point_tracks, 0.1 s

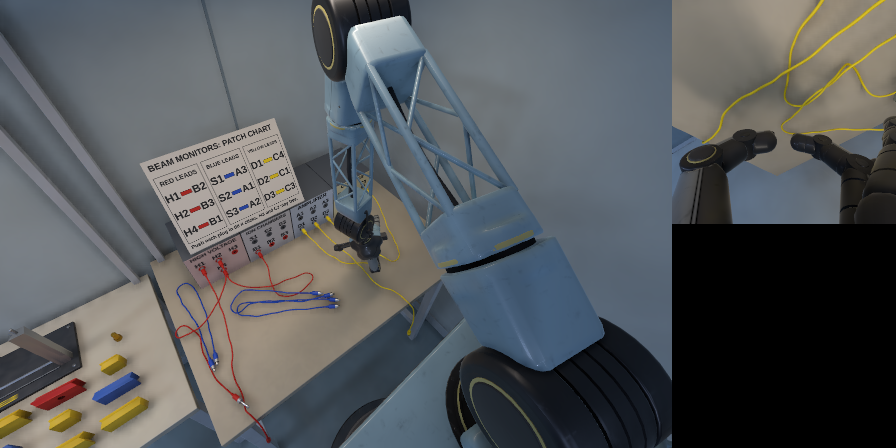R 133 102 1050, 31 38 87, -11 -90 43, 16, tips 0 -21 158, 30 124 157, 0 18 160, -30 125 157. Camera 952, 0 -67 -75
0: (366.1, 241.0, 0.945)
1: (374.5, 257.3, 1.042)
2: (372.8, 247.6, 1.057)
3: (0.000, -0.021, 0.158)
4: (0.030, 0.124, 0.157)
5: (0.000, 0.018, 0.160)
6: (-0.030, 0.125, 0.157)

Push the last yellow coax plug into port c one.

0: (370.2, 240.4, 0.943)
1: (378.4, 259.8, 1.033)
2: (378.6, 250.1, 1.050)
4: (0.030, 0.124, 0.158)
